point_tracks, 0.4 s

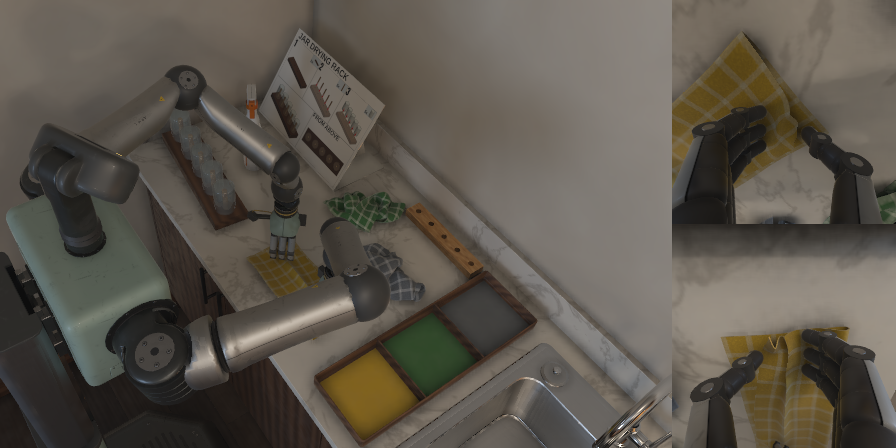R -13 221 1635, -9 65 75, -77 44 -47, 46, tips 0 -34 145, 23 29 147, 0 30 147, -23 28 147. L -139 59 1759, -9 64 76, 9 -76 65, 39, tips 0 29 145, 23 -28 147, 0 -28 147, -23 -28 147. Base. Camera 2320, 8 -64 -76
0: (334.2, 283.7, 1.545)
1: (339.9, 305.2, 1.651)
2: (319.5, 318.4, 1.619)
3: (0.000, -0.034, 0.145)
4: (0.023, 0.029, 0.147)
5: (0.000, 0.030, 0.147)
6: (-0.023, 0.028, 0.147)
10: (284.5, 215.9, 1.667)
11: (284.7, 236.3, 1.778)
12: (281.7, 253.6, 1.740)
13: (0.000, 0.029, 0.145)
14: (0.023, -0.028, 0.147)
15: (0.000, -0.028, 0.147)
16: (-0.023, -0.028, 0.147)
base: (0.000, 0.000, 0.000)

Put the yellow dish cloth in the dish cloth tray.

0: (335.7, 282.7, 1.546)
1: (342.6, 303.3, 1.655)
2: (319.6, 318.2, 1.619)
3: (0.000, -0.037, 0.145)
4: (0.023, 0.035, 0.146)
5: (0.000, 0.036, 0.146)
6: (-0.023, 0.035, 0.147)
10: (285.0, 215.2, 1.668)
11: (285.3, 234.9, 1.781)
12: (282.0, 253.7, 1.739)
13: (0.000, 0.032, 0.145)
14: (0.023, -0.030, 0.147)
15: (0.000, -0.030, 0.147)
16: (-0.023, -0.031, 0.147)
